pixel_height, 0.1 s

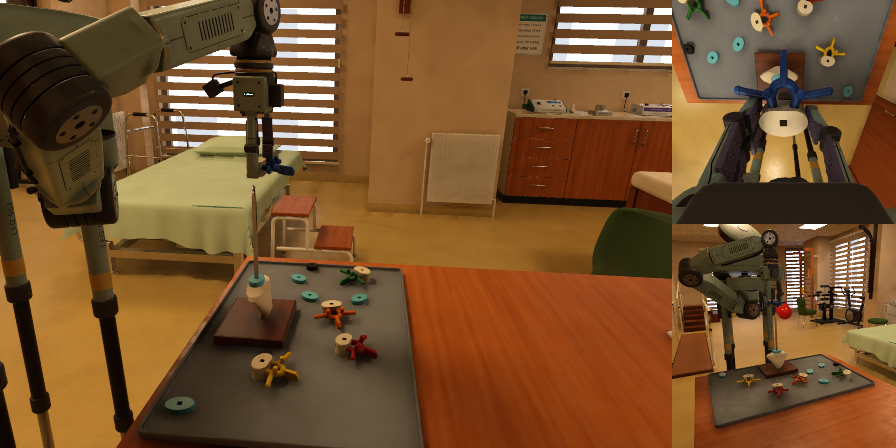R -134 167 820, 0 100 0, -7 0 -100, 49. Base. Camera 501, 1 32 95, 100 -2 0

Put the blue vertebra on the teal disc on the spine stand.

R253166328500500500491 B500500500
